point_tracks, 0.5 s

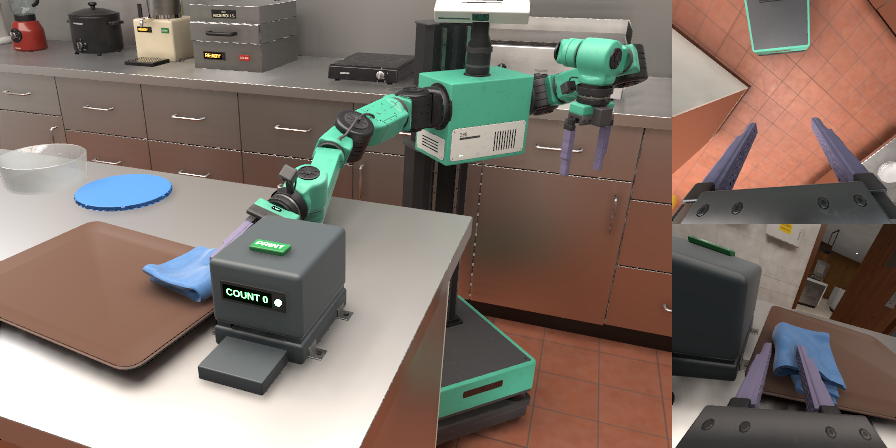R -164 61 942, -51 55 -66, -86 -38 34, 36. L 519 -120 1296, 0 91 41, 92 -17 36, 80. Camera 486, 0 -91 -41
0: (273.1, 219.6, 1.022)
1: (243.0, 269.8, 0.933)
2: (214.0, 255.2, 0.952)
10: (590.0, 110.0, 1.246)
11: (598.6, 162.9, 1.314)
12: (562.0, 169.2, 1.278)

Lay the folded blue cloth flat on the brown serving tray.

0: (274.0, 195.9, 1.022)
1: (245.8, 245.2, 0.933)
2: (214.5, 231.1, 0.954)
10: (589.8, 109.8, 1.246)
11: (598.4, 162.7, 1.314)
12: (561.7, 169.1, 1.278)
